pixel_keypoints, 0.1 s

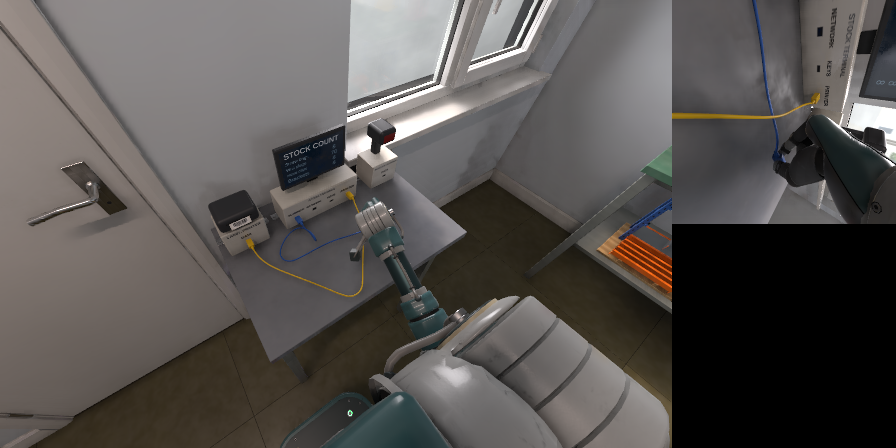R 150 -2 805, 66 21 72, -58 -48 67, 0, tips 15 36 124, 16 54 126, 6 45 63, -10 42 56, -22 42 51. Base. Head -33 52. Camera 673, 0 -62 -79

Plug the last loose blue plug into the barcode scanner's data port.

R525482497552492495546488495t502514496i502487495m500501499r499500499l500500500 B500500500
